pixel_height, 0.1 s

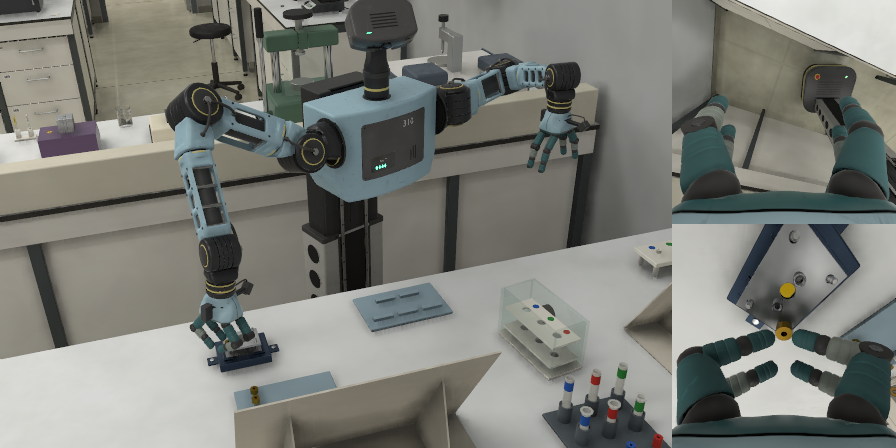R -272 937 1187, -8 99 -11, 83 0 -55, 14, tips 19 -15 109, 19 15 109, -19 14 109, -19 -14 109. L 535 777 1733, 0 100 0, -81 0 -59, 112, tips 19 66 131, 19 -66 131, -19 -66 131, -19 66 131. Base. Camera 988, -2 48 88, 100 4 0

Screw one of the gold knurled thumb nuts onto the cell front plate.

R226349052500435500499i500500500m500500500r500500500 L552158211 B500500500
